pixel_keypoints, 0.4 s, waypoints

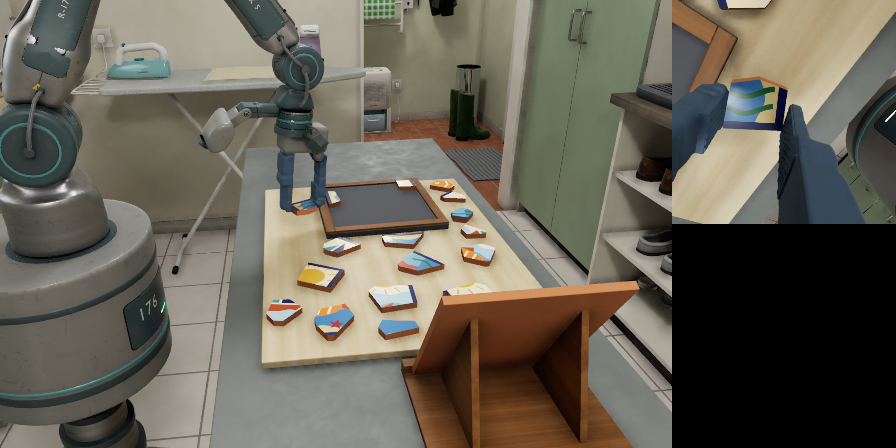R -87 -39 1039, -9 92 38, -91 8 -40, 46. Base. Camera 1355, -2 -90 -44

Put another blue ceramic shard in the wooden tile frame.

R481348601491433594462431611 B500500500
